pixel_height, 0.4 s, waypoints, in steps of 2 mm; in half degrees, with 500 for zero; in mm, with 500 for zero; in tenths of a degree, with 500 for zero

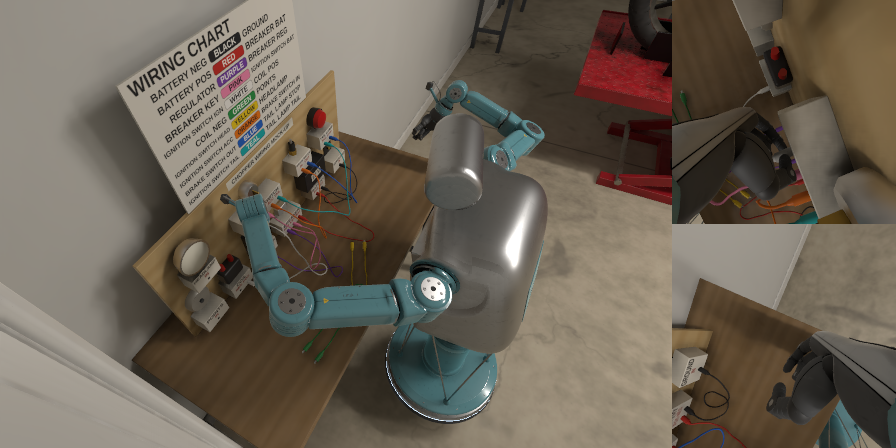R 229 960 1174, -78 41 -48, 17 87 47, 10, tips 17 29 107, 18 65 108, 7 43 74. L -281 896 739, 3 52 86, 18 -85 50, 0, tips 16 -36 106, 18 -57 108, 7 -45 62. Base. Camera 1927, -5 78 62, 100 6 0

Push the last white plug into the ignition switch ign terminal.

R411136484500500500501t501499500i500500500m500500499 L262221515500500500500t504488494i503514491m500500500 B500500500
